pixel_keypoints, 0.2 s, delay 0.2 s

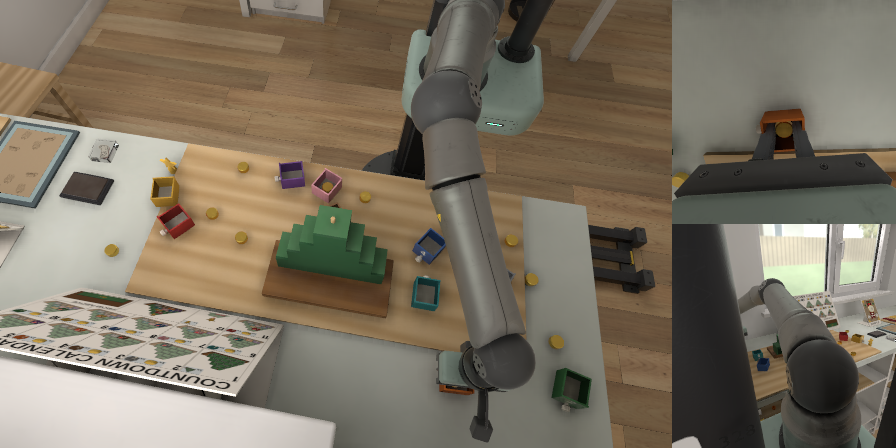R 221 282 753, -2 46 89, -99 -11 4, 23. Base. Camera 819, 2 -46 -89

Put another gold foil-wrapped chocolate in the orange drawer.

R640715500635732499603726500 B500500500
